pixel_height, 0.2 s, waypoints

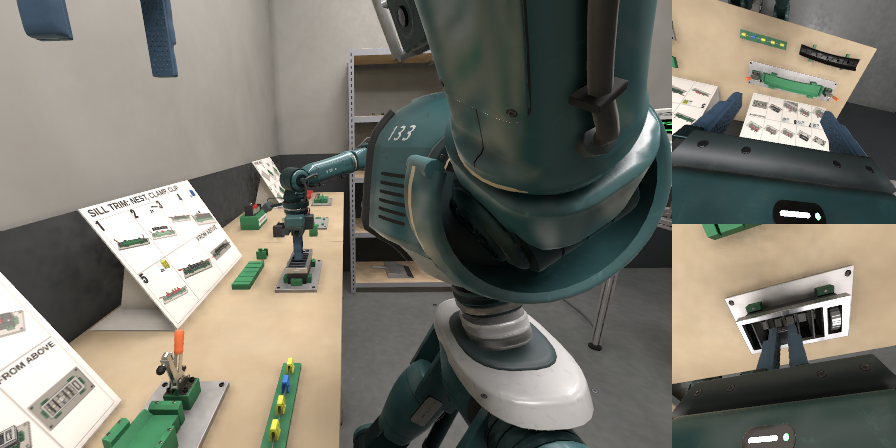R -111 313 821, 0 100 0, 3 0 100, 12. L -160 -70 261, 0 100 0, -2 0 -100, 110. Base. Camera 386, -1 27 96, 100 2 0

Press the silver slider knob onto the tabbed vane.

R298254070500500500488
